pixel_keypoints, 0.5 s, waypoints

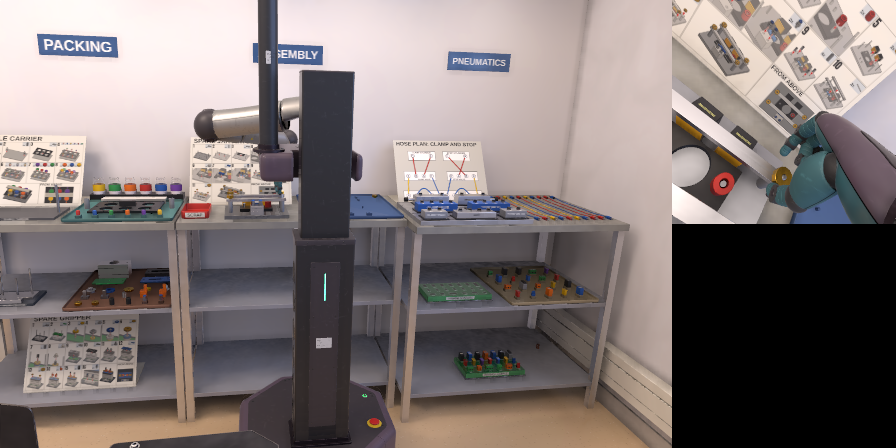R -231 -135 2015, -3 97 24, -28 -24 93, 23, tips 14 19 125, 15 71 126, 6 44 74, -10 40 66, -21 39 60. Base. Camera 472, 3 -97 -25

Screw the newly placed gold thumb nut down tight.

R444405496446450500443448493t502503499i500492500m500500500r500500500l500500500 B500500500
